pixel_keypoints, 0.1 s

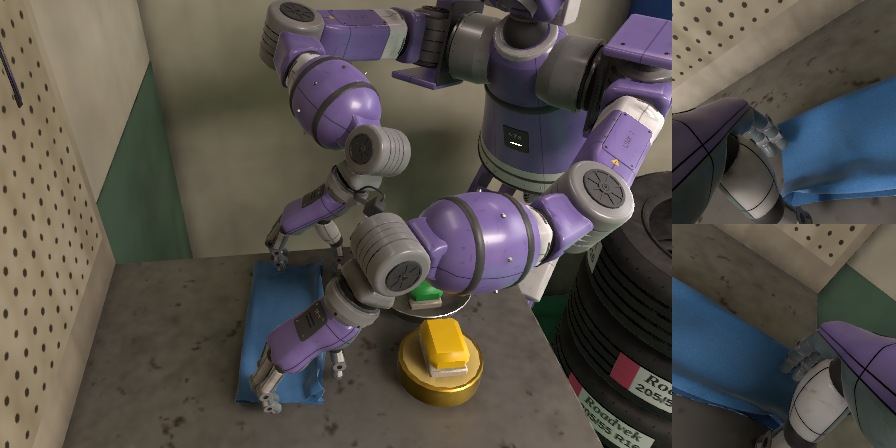R -43 61 885, 3 79 62, -100 -2 7, 71, tips 15 4 125, 21 90 126, 4 89 125, -12 90 121. L -41 197 716, 3 78 63, 95 -21 22, 70, tips 15 -4 125, 21 -89 126, 4 -89 125, -12 -89 121. Camera 1484, 0 -79 -62

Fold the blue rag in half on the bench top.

R467439482500537483445535483t500500500i500500500m500500500r500500500 L461608475500695478434723478t500500500i500500500m500500500r500500500
